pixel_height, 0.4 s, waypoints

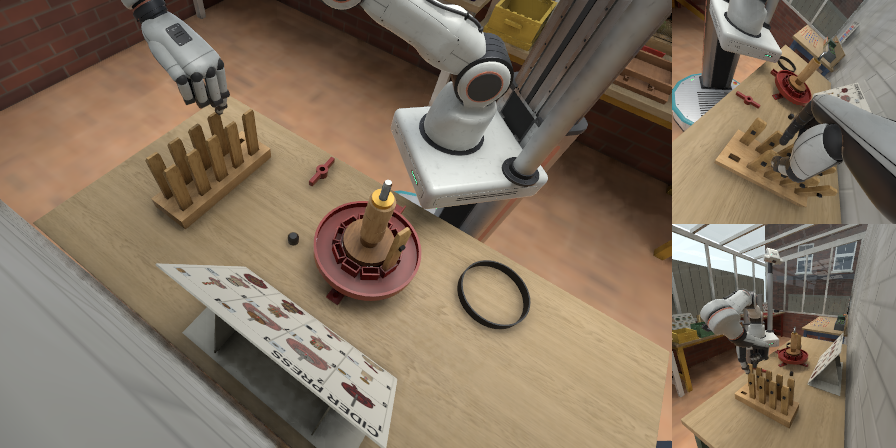R -247 573 690, 2 100 0, 81 -2 -59, 12, tips 21 43 177, 22 90 178, 9 62 105, -14 57 94, -30 56 84. Base. Camera 783, 7 84 54, 100 -8 0

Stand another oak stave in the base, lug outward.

R212111182500500502499t500500500i500500500m500500500r500500500l500500500 B500500500
